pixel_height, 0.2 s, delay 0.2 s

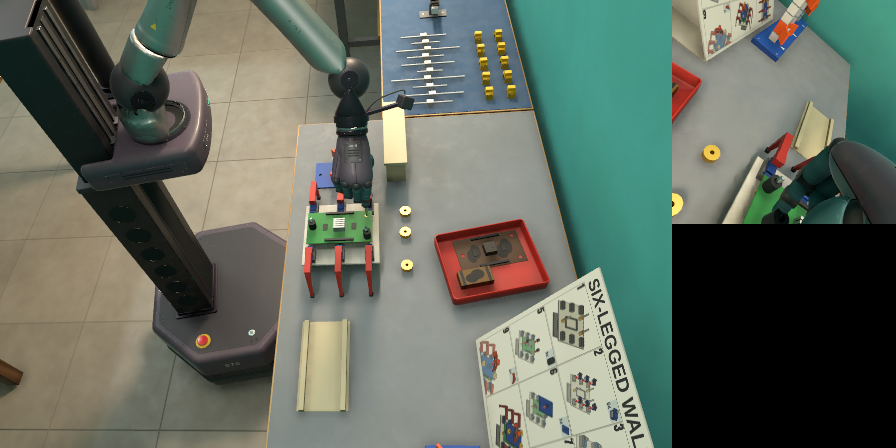R -40 842 656, 0 100 -2, -3 -2 -100, 1, tips 15 36 124, 16 57 125, 7 45 63, -10 43 56, -22 42 51. Base. Camera 972, -9 81 58, 99 12 0

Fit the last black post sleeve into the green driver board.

R364199125499500500499t501510497i502490497m500500500r500499500l501499500 B500500500
